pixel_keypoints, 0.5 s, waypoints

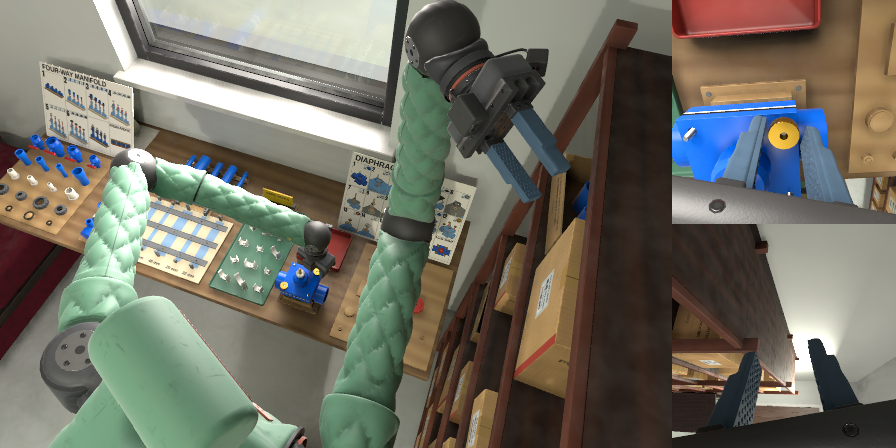R 212 -49 501, 41 83 -38, 20 -49 -85, 40. L -59 149 1530, -1 55 84, 79 52 -33, 31. Base. Camera 1482, 1 -55 -84

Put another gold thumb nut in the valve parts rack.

R642304500 L479540501482575500479562501 B500500500
